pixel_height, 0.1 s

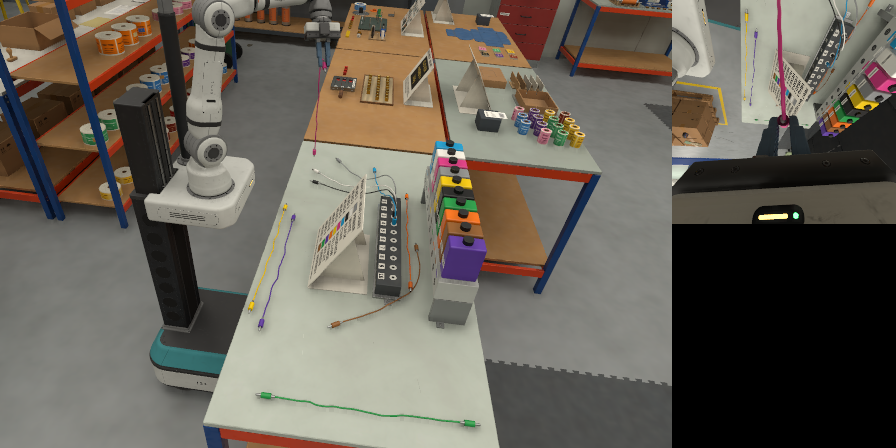R -5 507 1484, 12 86 -50, 97 0 23, 13. Base. Camera 1066, 4 62 78, 100 -7 0

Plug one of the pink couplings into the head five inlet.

R330057559501496500487 B500500500
